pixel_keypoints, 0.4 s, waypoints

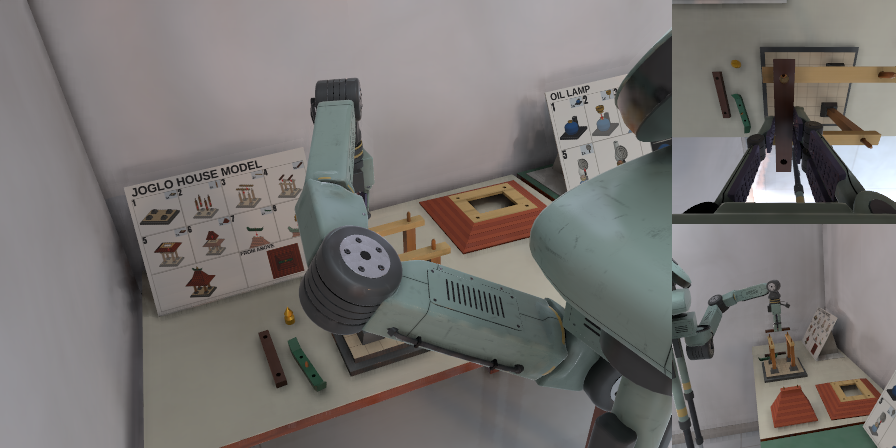R 30 10 962, 10 84 53, 95 -24 20, 21. Base. Camera 768, -10 -84 -53

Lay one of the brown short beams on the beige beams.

R509423505510510507520506503 B500500500
